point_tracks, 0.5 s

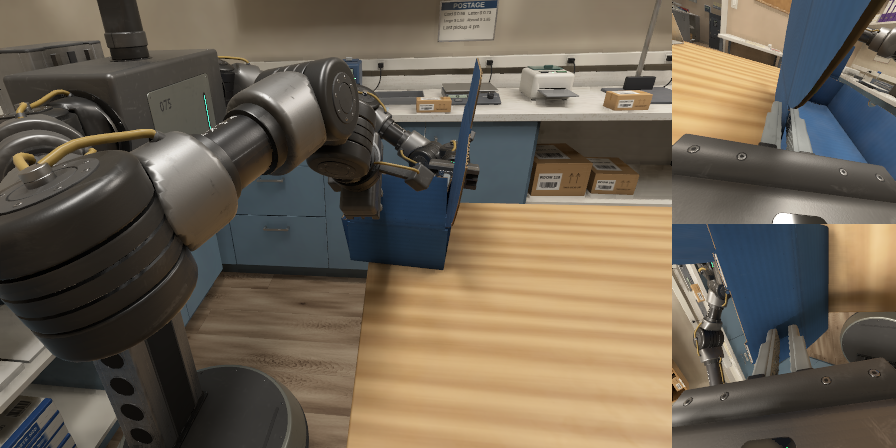R 62 -40 663, 27 27 93, -8 96 -25, 13. L 240 -72 877, -29 45 -85, -96 -16 25, 8. Base. Camera 413, -4 -88 -46
0: (357.7, 168.6, 0.552)
1: (374.6, 188.0, 0.667)
2: (373.5, 207.8, 0.659)
10: (452.2, 169.4, 0.979)
11: (442.3, 187.8, 0.881)
12: (455.9, 189.7, 0.874)
base: (0.000, 0.000, 0.000)

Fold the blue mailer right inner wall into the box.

0: (368.5, 143.0, 0.602)
1: (384.6, 183.8, 0.707)
2: (383.0, 203.3, 0.685)
10: (452.4, 169.7, 0.979)
11: (442.9, 188.4, 0.881)
12: (455.3, 190.1, 0.874)
